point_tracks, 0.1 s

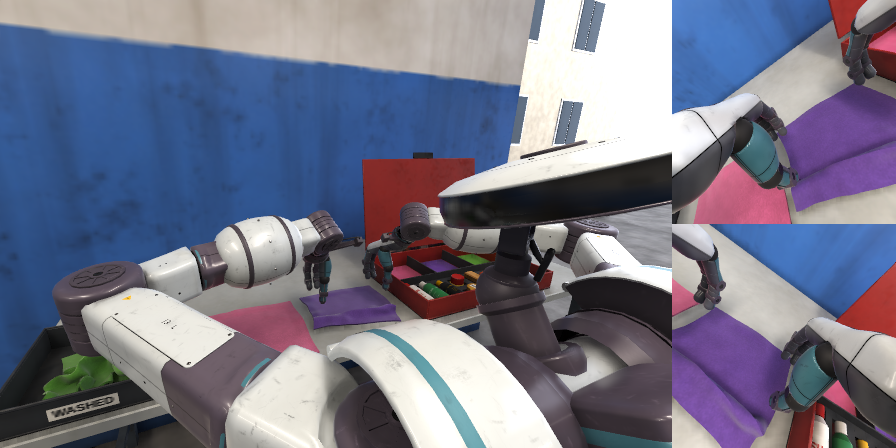R 135 178 1040, -5 96 26, -48 -26 84, 66, tips 21 15 154, 30 101 155, 6 101 155. L -53 198 959, 0 96 29, 34 27 -90, 66, tips 21 -15 153, 30 -101 154, 6 -101 154. Base. Camera 1361, 2 -96 -28
0: (379.8, 242.8, 1.008)
1: (384.4, 283.1, 1.004)
2: (369.1, 272.6, 1.076)
3: (0.021, 0.015, 0.154)
4: (0.030, 0.101, 0.155)
5: (0.006, 0.101, 0.155)
10: (316.5, 251.9, 0.924)
11: (321.6, 295.8, 0.920)
12: (313.3, 282.7, 0.997)
13: (0.021, -0.015, 0.153)
14: (0.030, -0.101, 0.154)
15: (0.006, -0.101, 0.154)
base: (0.000, 0.000, 0.000)

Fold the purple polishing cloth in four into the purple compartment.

0: (379.7, 242.6, 1.009)
1: (383.9, 282.8, 1.005)
2: (368.8, 272.1, 1.077)
4: (0.030, 0.101, 0.154)
5: (0.006, 0.101, 0.154)
10: (316.2, 252.0, 0.924)
11: (321.3, 295.8, 0.921)
12: (313.0, 282.6, 0.999)
